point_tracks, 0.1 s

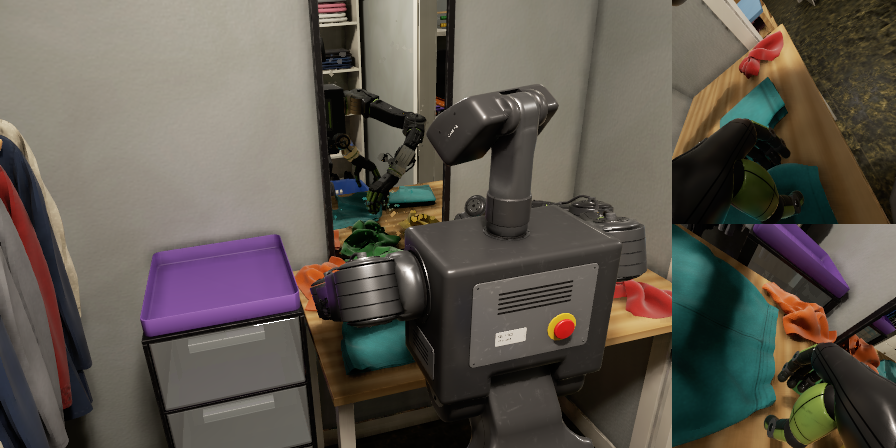R 282 137 1469, -3 91 40, -100 -6 8, 43, tips 15 19 124, 21 76 125, 4 76 125, -13 78 122, -27 80 109. L 383 229 1228, 3 92 39, -92 18 -35, 43, tips 15 -19 124, 21 -76 125, 4 -77 125, -12 -77 121, -28 -79 109. Base. Camera 1580, -6 -92 -40
0: (437.8, 232.7, 1.421)
1: (444.4, 271.4, 1.467)
2: (422.3, 269.9, 1.472)
3: (0.015, 0.019, 0.124)
4: (0.021, 0.076, 0.125)
5: (0.004, 0.076, 0.125)
6: (-0.013, 0.078, 0.122)
7: (-0.027, 0.080, 0.109)
10: (499.1, 274.3, 1.182)
11: (484.0, 321.8, 1.217)
12: (505.1, 315.4, 1.239)
13: (0.015, -0.019, 0.124)
14: (0.021, -0.076, 0.125)
15: (0.004, -0.077, 0.125)
16: (-0.012, -0.077, 0.121)
17: (-0.028, -0.079, 0.109)
base: (0.000, 0.000, 0.000)

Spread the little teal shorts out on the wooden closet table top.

0: (437.0, 237.2, 1.426)
1: (443.1, 275.6, 1.472)
2: (422.2, 274.2, 1.476)
3: (0.015, 0.023, 0.124)
4: (0.021, 0.074, 0.125)
5: (0.004, 0.074, 0.125)
6: (-0.013, 0.075, 0.122)
7: (-0.028, 0.078, 0.109)
10: (501.8, 280.6, 1.189)
11: (486.5, 327.4, 1.224)
12: (506.5, 321.5, 1.245)
13: (0.015, -0.023, 0.124)
14: (0.021, -0.073, 0.125)
15: (0.004, -0.076, 0.125)
16: (-0.013, -0.076, 0.121)
17: (-0.028, -0.078, 0.109)
